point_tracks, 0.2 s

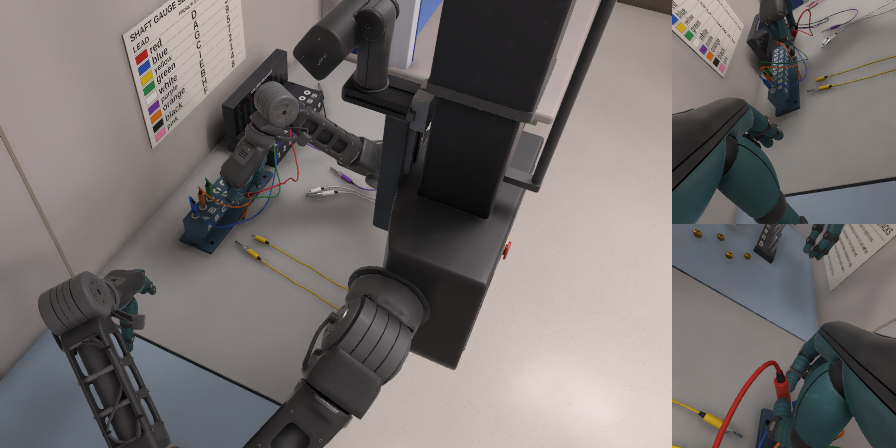R -198 -56 1314, -11 59 80, -66 56 -50, 2, tips 18 34 106, 19 57 108, 6 45 63, -10 44 55. L -345 162 1063, -3 65 76, -10 75 -65, 96, tips 15 12 123, 21 -106 124, 4 -106 125, -13 -107 122. Base. Camera 1148, 3 -65 -76
0: (242.7, 159.3, 1.218)
1: (247.2, 194.1, 1.319)
2: (239.7, 199.6, 1.308)
3: (0.018, 0.034, 0.106)
4: (0.019, 0.057, 0.108)
5: (0.006, 0.045, 0.063)
6: (-0.010, 0.044, 0.055)
10: (121.8, 275.1, 0.973)
11: (127.1, 344.9, 1.025)
12: (147.5, 288.4, 1.101)
13: (0.015, 0.012, 0.123)
14: (0.021, -0.106, 0.124)
15: (0.004, -0.106, 0.125)
16: (-0.013, -0.107, 0.122)
base: (0.000, 0.000, 0.000)

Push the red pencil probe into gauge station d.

0: (239.7, 147.7, 1.226)
1: (247.9, 186.2, 1.323)
2: (240.4, 190.4, 1.314)
3: (0.019, 0.040, 0.103)
4: (0.020, 0.052, 0.104)
10: (121.9, 275.1, 0.973)
11: (127.1, 344.8, 1.026)
12: (147.6, 288.3, 1.101)
